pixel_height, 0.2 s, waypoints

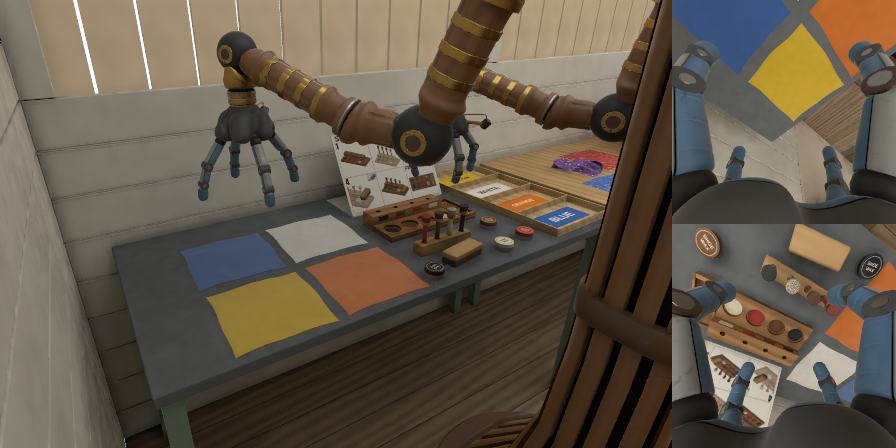R 310 405 1249, 0 100 0, -97 0 -23, 152, tips 0 -89 179, 83 0 179, 0 83 179, -83 0 179. L -200 342 954, 0 100 0, 86 0 51, 195, tips 0 110 179, 110 0 179, 0 -110 179, -110 0 179. Base. Camera 640, -1 42 91, 100 1 0

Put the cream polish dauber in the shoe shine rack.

R445172225500514500483t500508500i489500500m500489500r511500500 L250183298500500500500 B500500500
